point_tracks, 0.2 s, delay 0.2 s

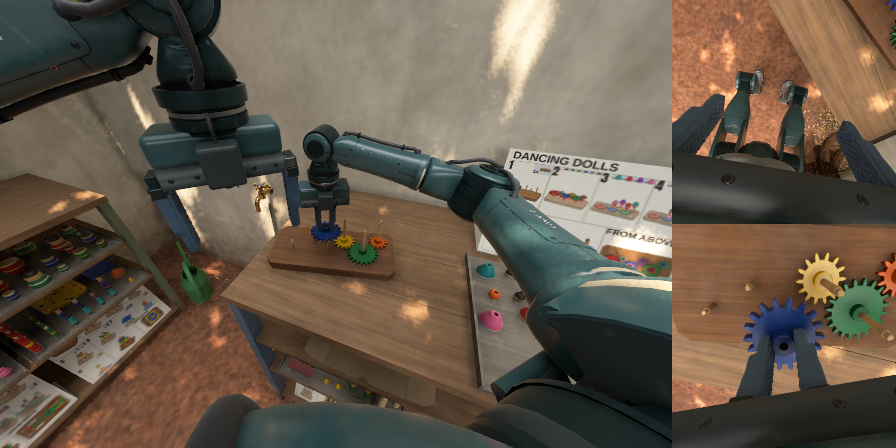R -27 4 574, 0 78 62, 99 -8 10, 21. L -112 3 279, 0 78 62, 92 -24 30, 110. Base. Camera 487, 0 -78 -62
0: (322.9, 182.6, 0.499)
1: (316.7, 225.3, 0.572)
2: (332.5, 223.9, 0.576)
10: (212.7, 123.4, 0.205)
11: (296.1, 213.6, 0.299)
12: (186.7, 239.1, 0.260)
base: (0.000, 0.000, 0.000)

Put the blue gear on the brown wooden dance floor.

0: (322.8, 186.0, 0.505)
1: (317.7, 227.8, 0.577)
2: (331.1, 226.7, 0.581)
10: (212.3, 123.5, 0.205)
11: (295.9, 213.6, 0.299)
12: (186.5, 239.2, 0.260)
